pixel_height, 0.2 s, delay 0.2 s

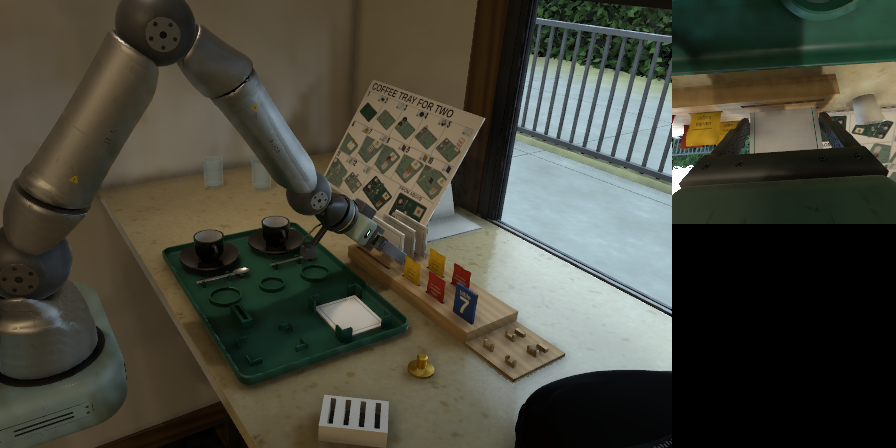R 108 516 994, 64 64 42, -55 -1 84, 99. Base. Camera 566, 1 43 90, 100 -3 0

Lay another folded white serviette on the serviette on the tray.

R382235068500500500494 B500500500
